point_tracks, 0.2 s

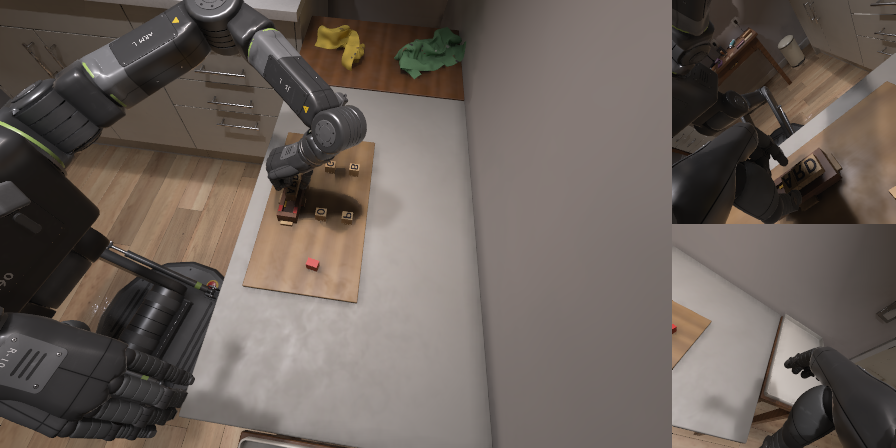R -224 158 349, -2 49 87, 95 29 -14, 96, tips 15 -12 123, 21 106 124, 4 106 125, -13 107 122, -28 104 102. L -99 -92 698, -3 49 87, 98 18 -7, 20, tips 15 -22 124, 15 -70 125, 6 -44 65, -10 -42 58, -22 -41 53. Camera 638, 2 -49 -87
0: (52.2, 350.9, 0.245)
1: (91.4, 346.6, 0.357)
2: (180.3, 383.7, 0.341)
3: (0.015, -0.012, 0.123)
4: (0.021, 0.106, 0.124)
5: (0.004, 0.106, 0.125)
6: (-0.013, 0.107, 0.122)
7: (-0.028, 0.104, 0.102)
10: (284.3, 143.6, 0.593)
11: (299.3, 183.4, 0.696)
12: (281.8, 180.3, 0.699)
13: (0.015, -0.022, 0.124)
14: (0.015, -0.070, 0.125)
15: (0.006, -0.044, 0.065)
16: (-0.010, -0.042, 0.058)
17: (-0.022, -0.041, 0.053)

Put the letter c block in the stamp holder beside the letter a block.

0: (52.4, 350.8, 0.245)
1: (91.7, 346.5, 0.358)
2: (180.5, 383.5, 0.341)
10: (295.7, 124.9, 0.607)
11: (309.2, 168.2, 0.708)
12: (291.7, 161.8, 0.716)
13: (0.015, -0.019, 0.124)
14: (0.015, -0.074, 0.125)
15: (0.006, -0.044, 0.071)
16: (-0.010, -0.041, 0.063)
17: (-0.022, -0.040, 0.056)
